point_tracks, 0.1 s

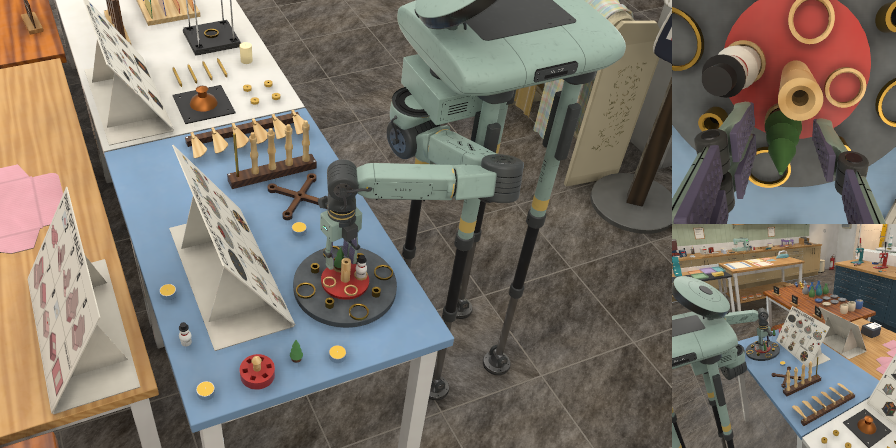R 10 81 1880, -2 72 69, -84 36 -40, 44. Base. Camera 1430, 2 -72 -70
0: (340.2, 220.5, 1.797)
1: (350.1, 251.5, 1.893)
2: (327.7, 261.7, 1.867)
base: (0.000, 0.000, 0.000)

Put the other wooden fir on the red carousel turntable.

0: (339.8, 219.8, 1.795)
1: (349.7, 250.8, 1.892)
2: (327.4, 260.9, 1.866)
